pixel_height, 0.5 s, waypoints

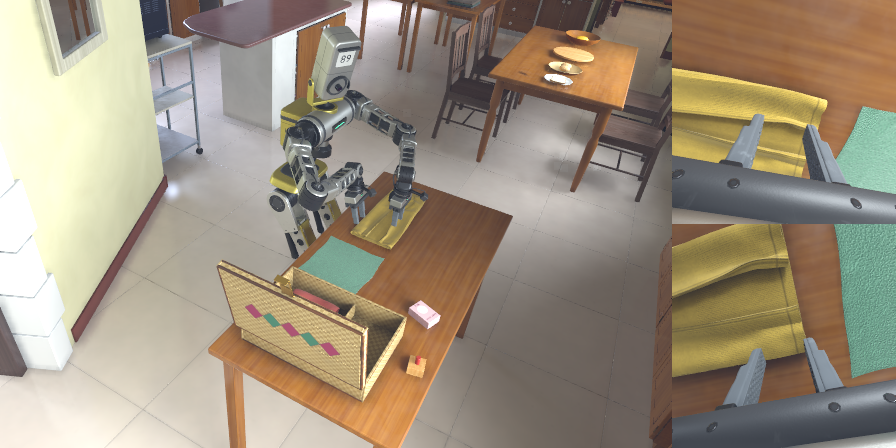R 191 1213 1671, 21 97 -12, -49 0 -87, 44. L 336 1185 1634, 0 100 0, -49 0 -87, 44. Base. Camera 1287, 5 60 80, 100 -8 0

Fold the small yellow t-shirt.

R357223040 L391235042499500500500 B500500500
